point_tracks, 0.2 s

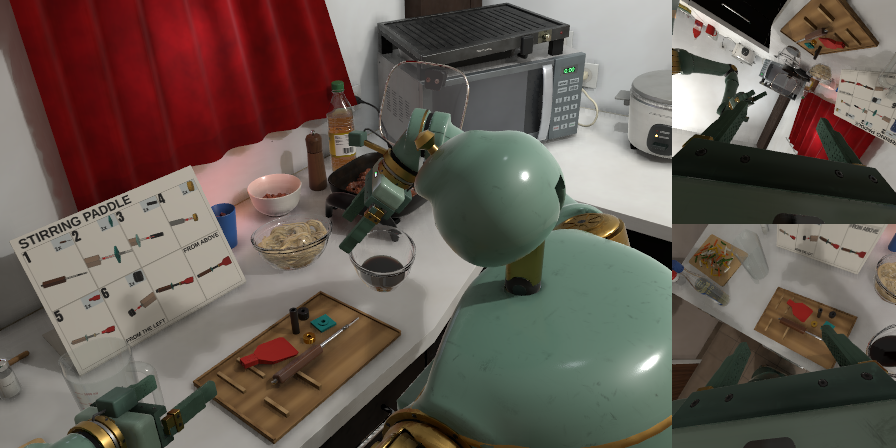R 23 8 1117, -58 70 41, 6 -47 88, 100. L -212 219 878, 47 -29 84, -87 4 50, 97. Base. Camera 1801, -8 -86 -51
0: (392.2, 175.7, 1.067)
1: (346.9, 245.3, 1.064)
2: (349.8, 211.5, 1.169)
10: (107.4, 437.9, 0.777)
11: (144.0, 384.2, 0.907)
12: (209.5, 391.2, 0.849)
base: (0.000, 0.000, 0.000)

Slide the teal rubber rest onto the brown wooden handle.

0: (380.7, 183.7, 1.103)
1: (335.3, 248.7, 1.111)
2: (346.1, 218.0, 1.210)
10: (127.3, 412.4, 0.817)
11: (163.2, 370.8, 0.947)
12: (224.2, 380.3, 0.891)
